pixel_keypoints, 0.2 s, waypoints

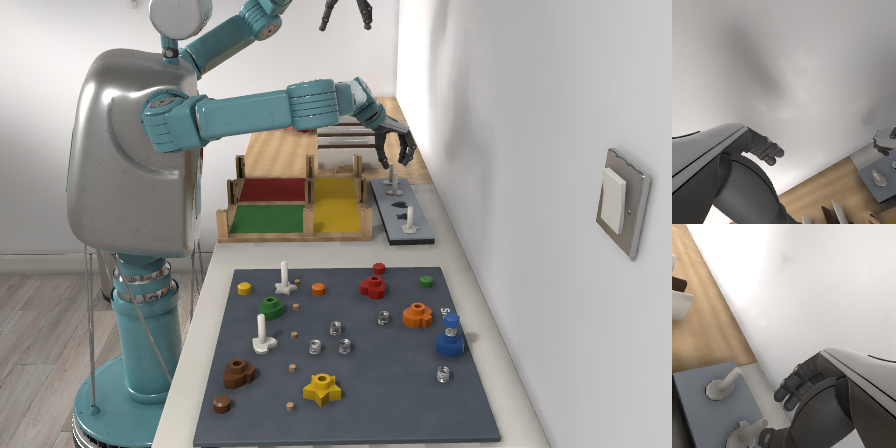R 146 -156 1689, 10 89 45, 87 -30 40, 32, tips 15 23 124, 21 70 125, 4 71 125. L 24 -500 1700, 0 91 41, -97 10 -23, 96, tips 15 12 123, 21 -106 124, 4 -106 125. Base. Camera 652, 0 -91 -41

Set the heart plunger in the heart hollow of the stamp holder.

R554337498546411497566401499t500500500i500500500m500500500 L509135500 B500500500
